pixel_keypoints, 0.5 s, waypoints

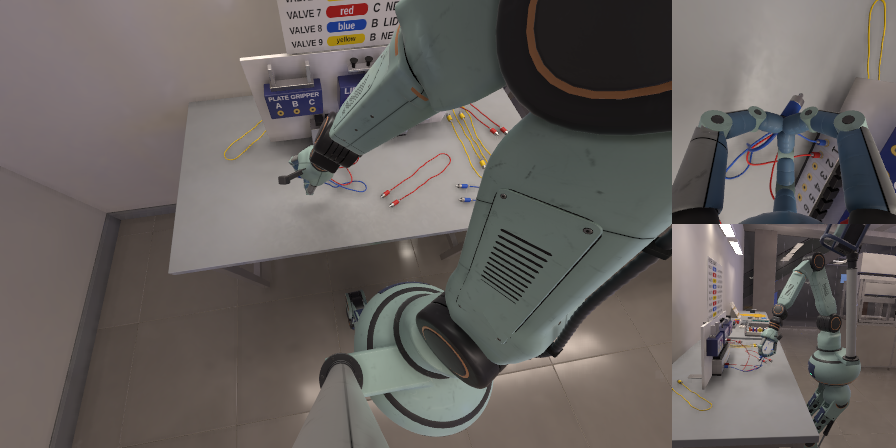R -85 -134 631, -36 5 93, -1 -100 5, 1, tips 0 -9 132, 6 3 130, -7 6 133. Base. Head -9 68. Camera 661, 0 -37 -93

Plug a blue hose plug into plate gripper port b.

R473396487466403492468397489t500509494i491495494m513491489 B500500500 E503499
